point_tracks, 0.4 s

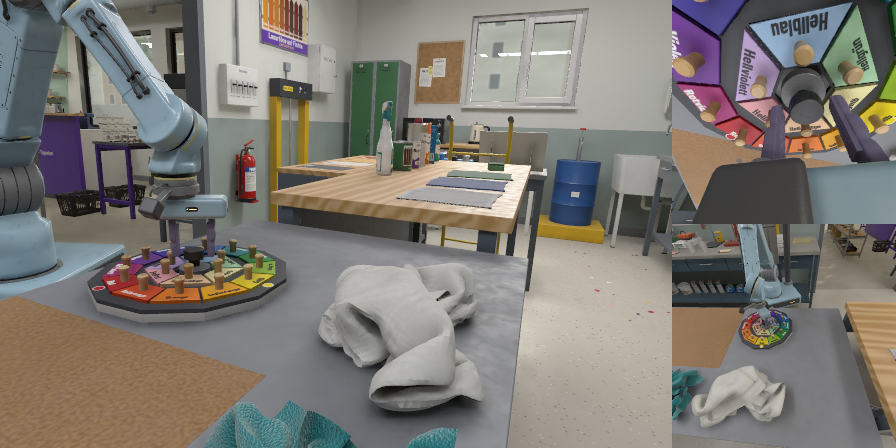R -257 40 706, -3 97 23, 98 -2 19, 44. Base. Camera 268, 3 -97 -23
0: (174.6, 174.5, 0.679)
1: (158.3, 248.0, 0.701)
2: (199.0, 247.0, 0.712)
base: (0.000, 0.000, 0.000)

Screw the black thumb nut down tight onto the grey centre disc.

0: (174.3, 175.2, 0.672)
1: (157.4, 251.2, 0.684)
2: (198.6, 246.7, 0.714)
base: (0.000, 0.000, -0.001)
